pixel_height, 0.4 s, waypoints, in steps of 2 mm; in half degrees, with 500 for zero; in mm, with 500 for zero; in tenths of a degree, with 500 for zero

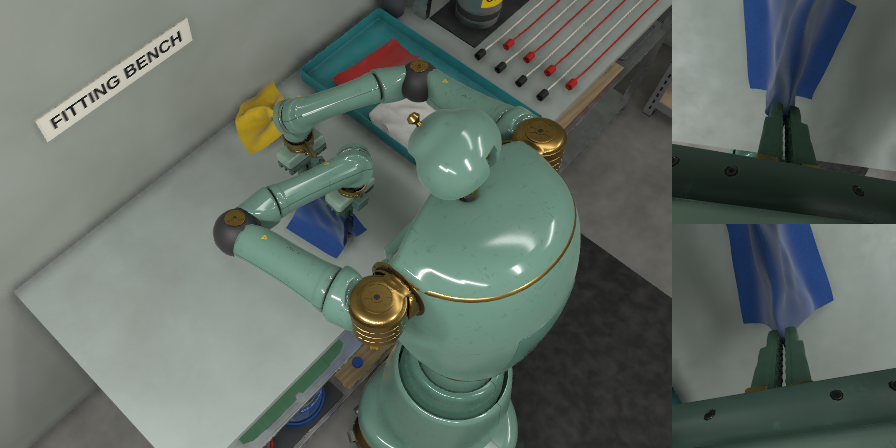R -60 1426 939, 11 99 -11, -71 0 -70, 5. L 33 1426 845, -6 100 6, 72 0 70, 5. Base. Camera 2330, 1 87 49, 100 -1 0

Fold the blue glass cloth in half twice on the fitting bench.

R302162473500507500501 L339198472500507500501 B500500500
